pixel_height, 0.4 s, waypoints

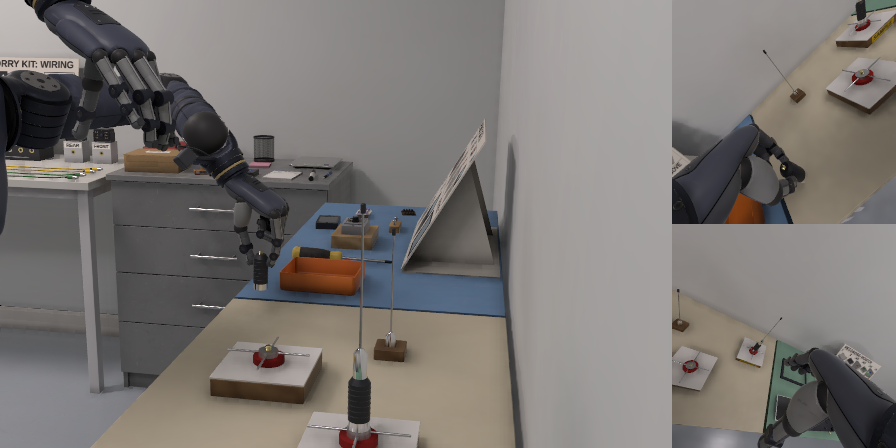R -223 101 837, 0 100 0, 89 0 -45, 96, tips 15 -12 123, 21 106 124, 4 106 125, -13 107 122, -28 104 102. L -116 352 1243, 0 100 0, -94 0 33, 9, tips 15 -29 124, 15 -63 125, 7 -44 63, -10 -42 56, -22 -41 51. Camera 450, 0 23 97, 100 -1 0

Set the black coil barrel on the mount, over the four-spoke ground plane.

R123132349500500500500 L280268106500472500491t502485496i502514496m500499500r500498499l500499499
